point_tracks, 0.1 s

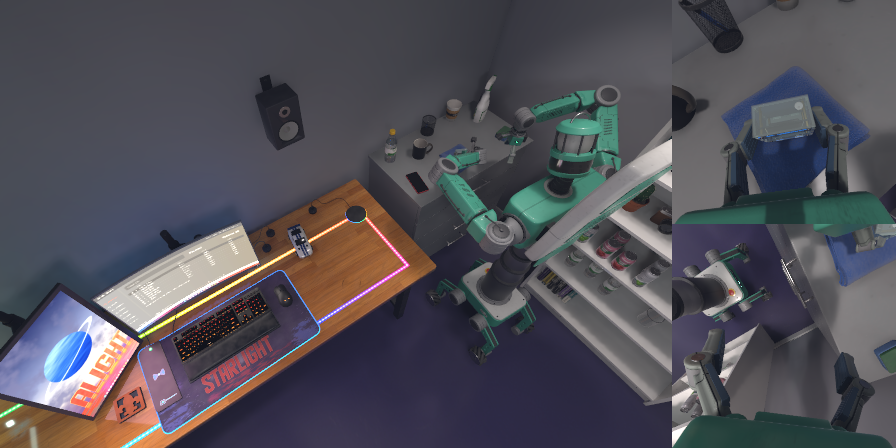R 864 -355 1741, 6 57 82, 18 -82 55, 116. L 705 -392 1936, -3 -26 96, 99 -11 0, 62. Base. Camera 1581, -6 -57 -82
0: (515.6, 133.9, 1.642)
1: (508.2, 162.2, 1.703)
2: (505.6, 143.1, 1.778)
10: (469.8, 154.3, 1.820)
11: (468.3, 152.0, 1.936)
12: (453.8, 153.6, 1.936)
base: (0.000, 0.000, 0.000)

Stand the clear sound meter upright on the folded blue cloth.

0: (515.6, 133.8, 1.642)
1: (508.2, 162.2, 1.703)
2: (505.6, 143.1, 1.778)
10: (469.8, 154.4, 1.821)
11: (471.0, 151.8, 1.937)
12: (451.0, 154.0, 1.936)
